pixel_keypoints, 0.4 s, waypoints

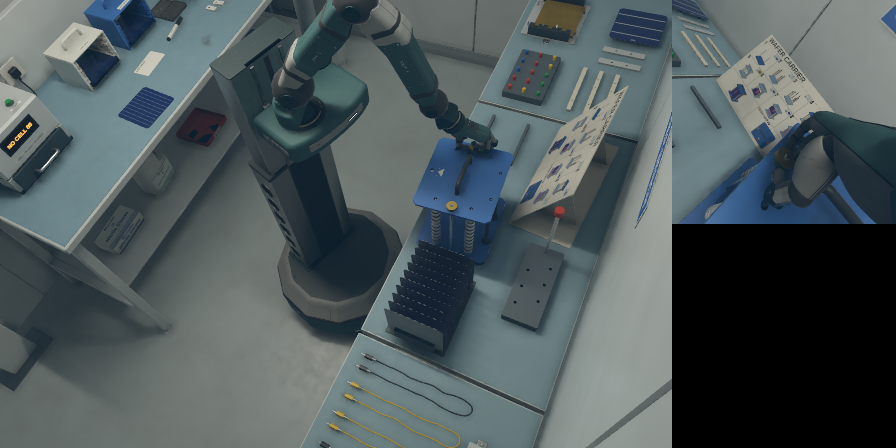R 397 -209 1610, 16 50 85, 97 10 -24, 20, tips 16 22 106, 17 71 107, 7 43 74. Base. Camera 1564, -16 -51 -85

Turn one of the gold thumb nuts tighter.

R636338512632393496643389501t500500500i500500500m500500499 B500500500
